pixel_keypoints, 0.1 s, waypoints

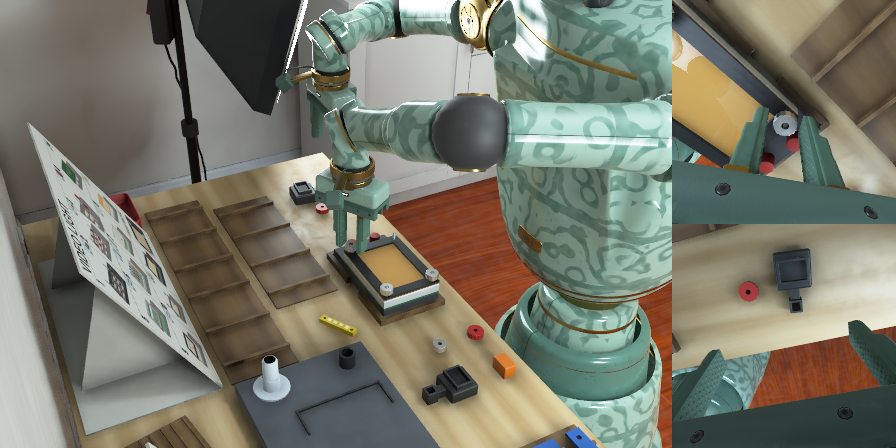R -10 -149 1459, 0 83 56, -44 -51 74, 110. L 25 29 1289, 0 82 57, -84 -30 44, 28. Base. Camera 825, -1 -82 -57

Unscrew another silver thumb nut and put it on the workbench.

R494291500509403500479358500 L514431501502516502525533499 B500500500
